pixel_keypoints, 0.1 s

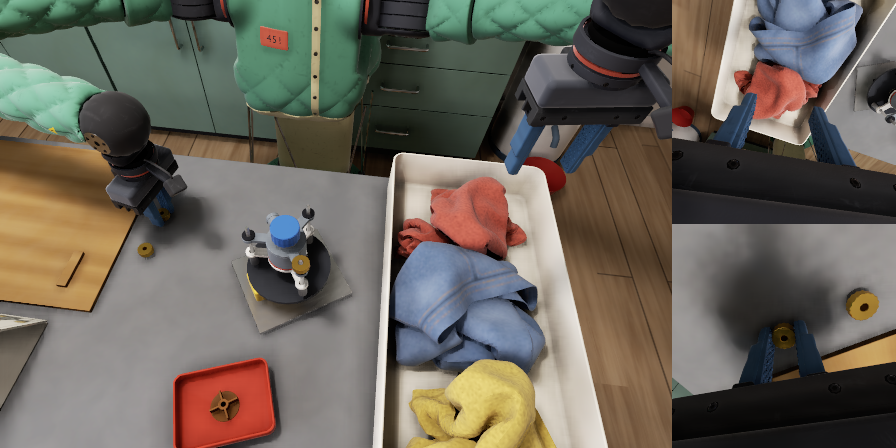R -312 -19 752, -4 57 82, -34 76 -55, 22. L 233 -71 471, -3 57 82, -100 3 -6, 56. Base. Camera 1470, 3 -57 -82

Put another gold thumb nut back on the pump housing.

R302412497329475490323488506 L763266500 B500500500
